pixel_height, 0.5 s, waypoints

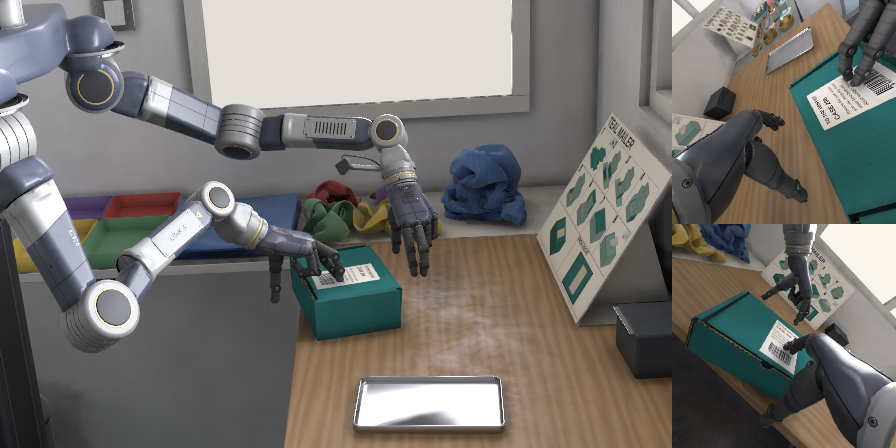R -99 740 1707, 22 97 4, 95 -22 22, 96, tips 15 -13 123, 23 105 124, 6 107 125, -10 40 66, -21 39 60. L 87 737 1800, 0 100 0, -30 0 96, 96, tips 15 12 123, 24 -106 124, 7 -106 125, -10 -40 66, -21 -40 59. Base. Camera 810, -2 34 94, 100 6 0

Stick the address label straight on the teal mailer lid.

R324283068500500502500t500500500i500500500m500499501r500500500l500500500 L406258072t500500500i500500500m500500500r500500500l500500500 B500500500
